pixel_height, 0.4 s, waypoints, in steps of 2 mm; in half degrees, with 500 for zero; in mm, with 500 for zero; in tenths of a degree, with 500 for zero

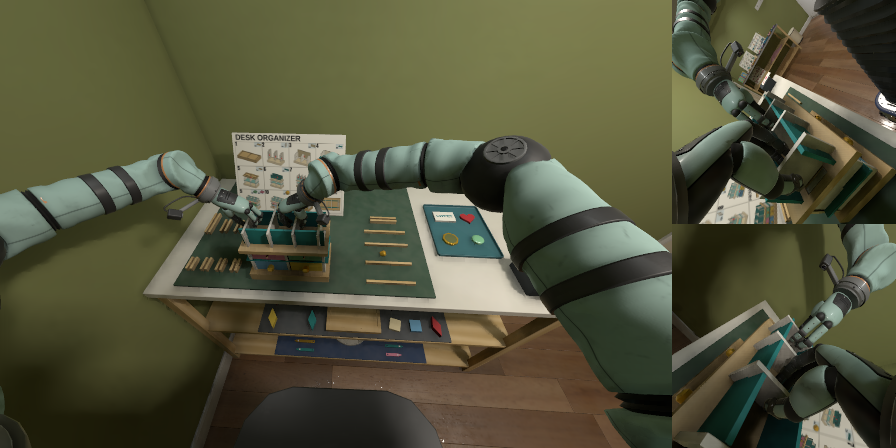R -111 436 417, 1 99 16, -99 -1 15, 20, tips 13 22 105, 18 55 105, 3 55 106. L -237 436 420, 6 98 17, -100 5 6, 20, tips 12 -23 105, 18 -56 105, 4 -56 105. Base. Camera 1437, 0 72 69, 100 0 0

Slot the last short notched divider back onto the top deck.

R296214517500500500501t500500500i500500500 L243215516500498500500t500499500i500500500m500500500 B500500500
